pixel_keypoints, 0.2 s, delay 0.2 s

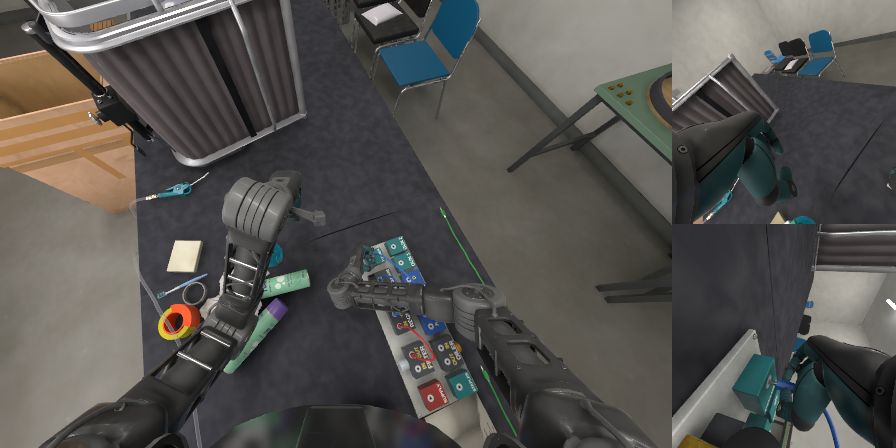R 144 120 840, 82 0 57, -24 -91 34, 2, tips 14 34 106, 19 58 108, 6 45 63, -10 44 56. L -91 -46 529, 0 36 93, 0 93 -36, 11, tips 18 -28 106, 18 -65 107, 6 -43 75, -10 -41 66. Base. Head 0 69. Camera 896, 0 -36 -93

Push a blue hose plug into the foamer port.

R511554519536552521535548516t504516490i503483487m500500500r500500500 L450427500459482497461459502t500501500i500500500m500500500r500500500 B500500500
